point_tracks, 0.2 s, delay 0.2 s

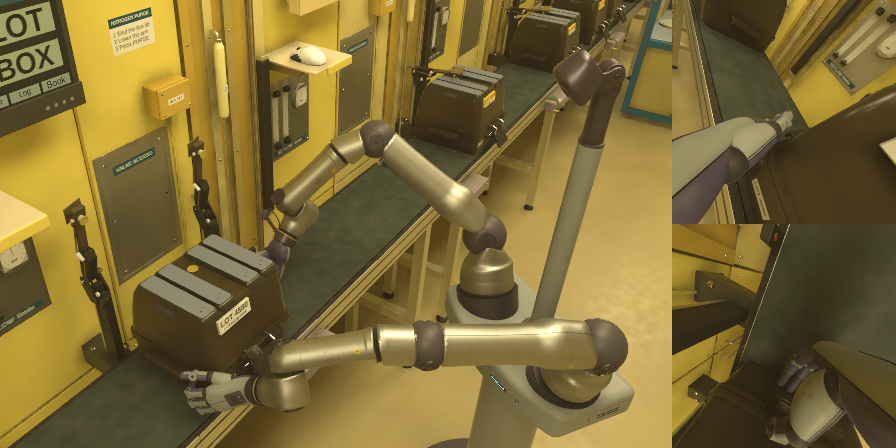R -247 158 1686, -69 50 -53, 5 76 64, 45, tips 16 21 137, 25 82 138, 5 82 138, -15 83 134. L -275 332 1455, -36 -23 90, 82 -53 19, 0, tips 71 -106 88, 27 -98 126, 6 -104 133, -16 -99 127. Camera 1940, 2 -82 -57
0: (274.6, 259.3, 1.750)
1: (239.0, 274.6, 1.666)
2: (242.6, 291.9, 1.707)
3: (0.016, 0.021, 0.137)
4: (0.025, 0.082, 0.138)
5: (0.005, 0.082, 0.138)
6: (-0.015, 0.083, 0.134)
10: (224.2, 394.7, 1.346)
11: (217.0, 367.3, 1.457)
12: (209.4, 372.4, 1.453)
13: (0.071, -0.106, 0.088)
14: (0.027, -0.098, 0.126)
15: (0.006, -0.104, 0.133)
16: (-0.016, -0.099, 0.127)

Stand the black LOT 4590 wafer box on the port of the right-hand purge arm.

0: (274.6, 259.2, 1.750)
1: (239.4, 276.4, 1.670)
2: (242.3, 290.0, 1.703)
3: (0.016, 0.029, 0.137)
4: (0.025, 0.074, 0.138)
5: (0.005, 0.075, 0.138)
6: (-0.013, 0.075, 0.134)
10: (224.5, 393.7, 1.350)
11: (217.8, 365.8, 1.460)
12: (210.1, 371.0, 1.457)
13: (0.071, -0.105, 0.088)
14: (0.027, -0.098, 0.125)
15: (0.005, -0.102, 0.132)
16: (-0.015, -0.091, 0.128)
